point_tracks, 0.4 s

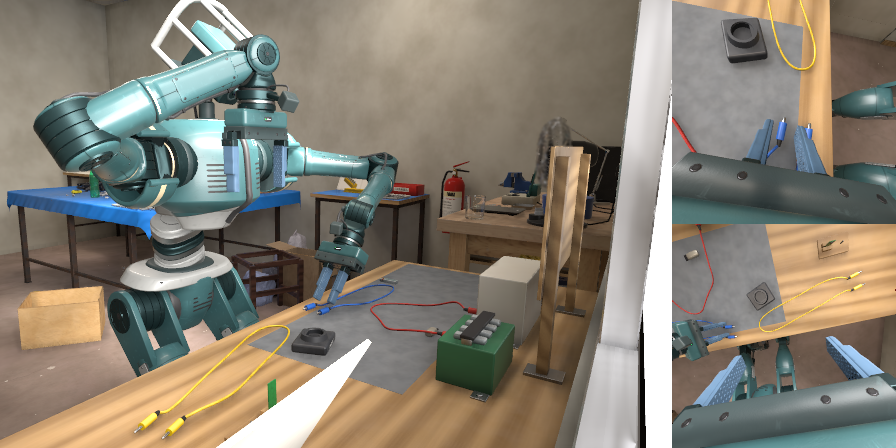R -135 -72 818, -2 99 17, -52 14 -84, 110. L -23 160 1048, -37 88 -31, -78 -12 61, 30. Base. Camera 375, 2 -99 -17
0: (255.8, 110.2, 0.798)
1: (279.9, 179.3, 0.873)
2: (229.9, 184.0, 0.763)
10: (344.3, 246.9, 1.085)
11: (315.9, 292.9, 1.063)
12: (333.3, 297.7, 1.033)
base: (0.000, 0.000, 0.000)

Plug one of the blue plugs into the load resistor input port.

10: (344.5, 254.8, 1.087)
11: (315.9, 300.7, 1.067)
12: (333.0, 305.9, 1.036)
